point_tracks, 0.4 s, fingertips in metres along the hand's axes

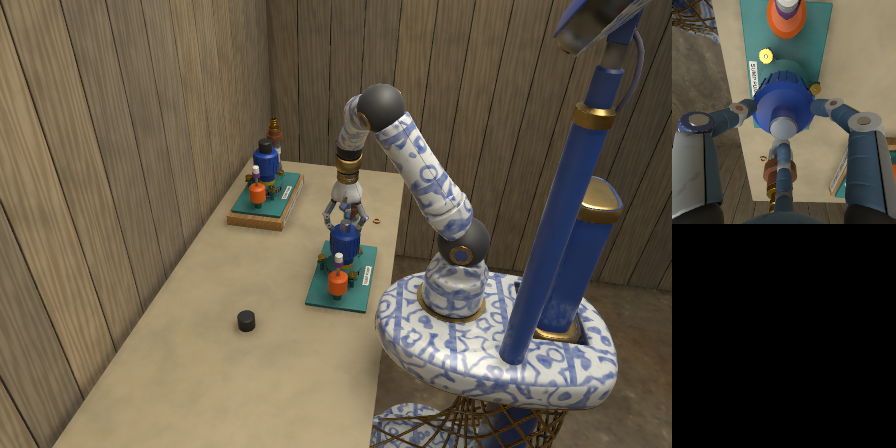R 28 -1 1470, -3 82 58, -79 -37 49, 69, tips 0 -43 146, 37 21 147, -36 21 146. Base. Camera 1042, 3 -82 -57
0: (346.2, 187.4, 1.401)
1: (356.9, 228.2, 1.448)
2: (332.6, 217.0, 1.491)
3 thumb: (0.000, -0.043, 0.146)
4 index: (0.037, 0.021, 0.147)
5 middle: (-0.036, 0.021, 0.146)
base: (0.000, 0.000, 0.000)

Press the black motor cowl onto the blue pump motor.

0: (346.7, 182.9, 1.391)
1: (357.7, 224.2, 1.439)
2: (332.8, 212.9, 1.483)
5 middle: (-0.038, 0.022, 0.147)
